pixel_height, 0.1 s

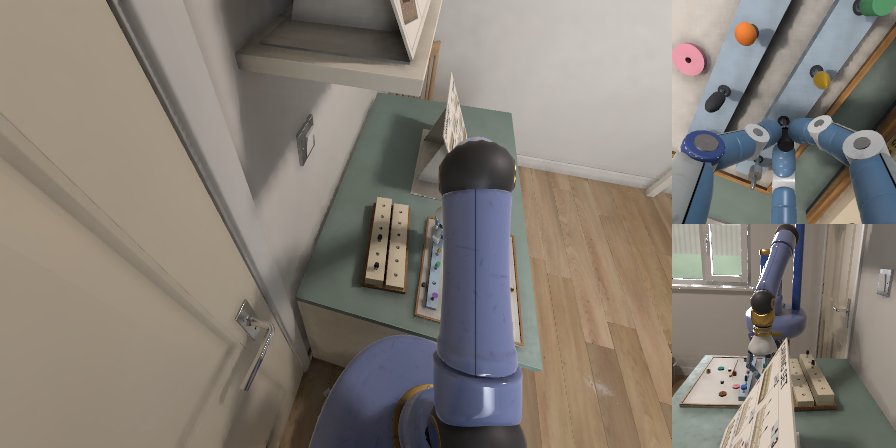R 326 726 495, 0 100 0, -96 0 28, 8, tips 0 -11 146, 11 6 146, -11 6 146. Base. Camera 782, 0 80 60, 100 0 0

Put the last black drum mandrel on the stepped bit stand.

R442232071500500500492t500504498i494497497m506496497
